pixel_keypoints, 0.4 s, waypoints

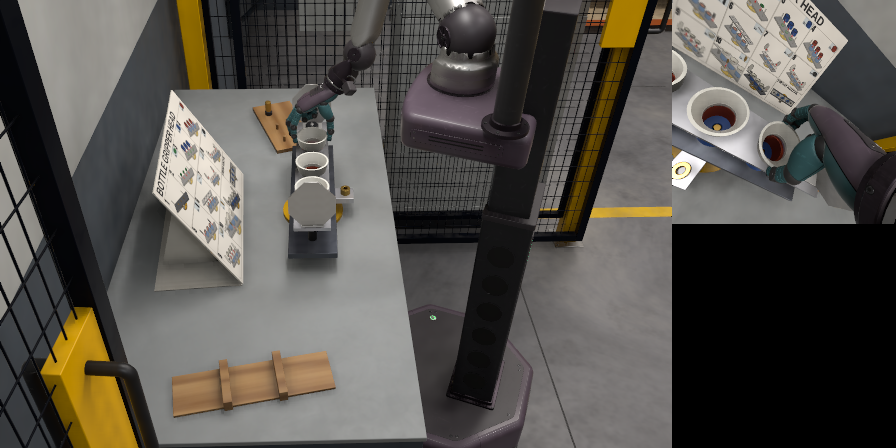R -59 -219 1653, 0 80 60, -100 2 -3, 65, tips 16 7 124, 24 88 125, 6 86 125, -10 43 56, -22 42 51. Base. Camera 1033, 0 -77 -63

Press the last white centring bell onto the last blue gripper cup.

R475301502489367500461368500t500520499i499489500m500491499r500500500l500500500 B500500500
